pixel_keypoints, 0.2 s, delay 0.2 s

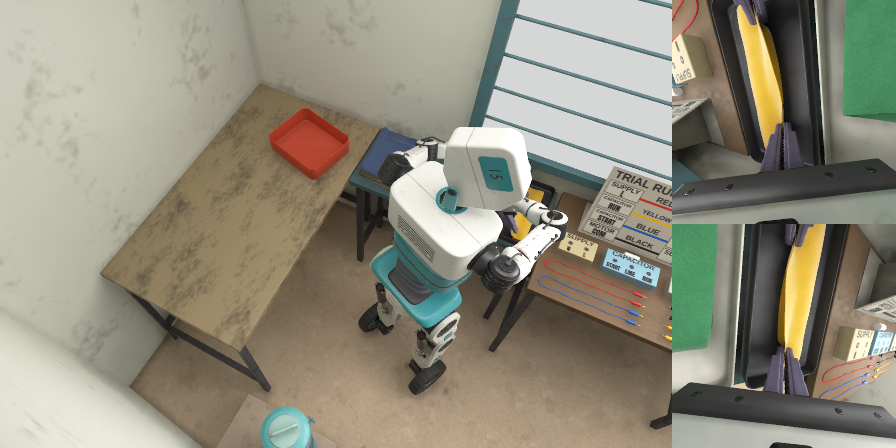R 707 21 2018, 55 62 57, 70 3 -71, 4. L 782 -122 2102, 52 62 59, -72 -5 69, 3. Base. Camera 2596, -4 -52 -85

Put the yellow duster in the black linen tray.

R663478502670506504679507500 L676427502681455504690456500 B500500500
